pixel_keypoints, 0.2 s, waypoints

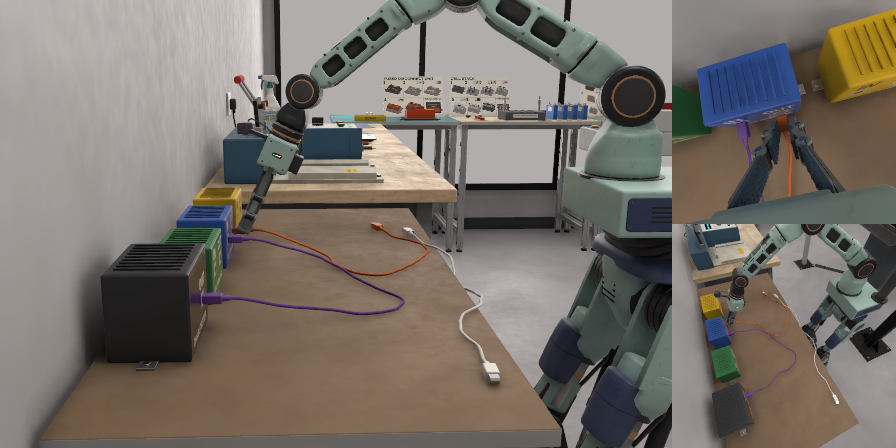R -177 -5 1415, -42 89 19, -4 -23 97, 16. Base. Camera 1244, 0 -97 -23

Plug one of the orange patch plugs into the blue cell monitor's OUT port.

R430413500405496505407493494 B500500500
